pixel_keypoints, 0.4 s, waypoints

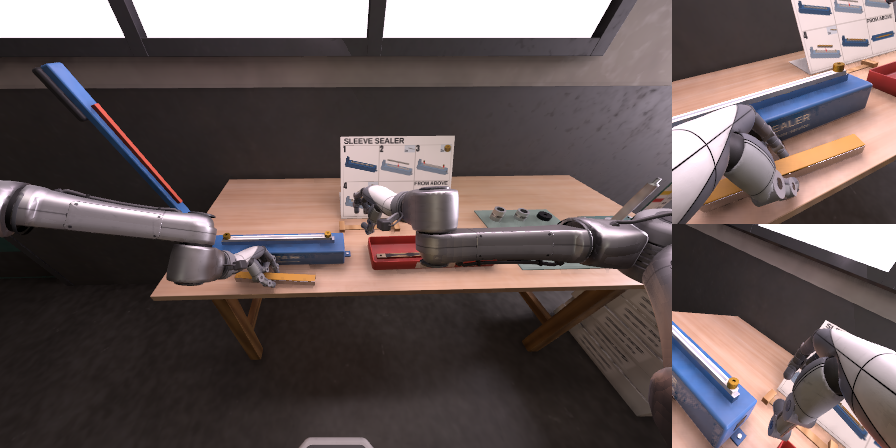R 64 -14 607, -31 51 80, -33 -85 41, 17, tips 16 27 122, 17 74 124, 7 47 80, -11 44 71. L -177 151 641, 44 70 56, -6 64 -76, 15, tips 15 -28 134, 16 -71 136, 7 -47 80, -11 -43 71. Base. Head 0 40. Camera 548, 0 -76 -65

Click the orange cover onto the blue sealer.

R543450500526502497519481503t500499500i500500500m500500500r500500499 L410537500436582505439571495t500497500i500504500m500500500r500501500 B500500500
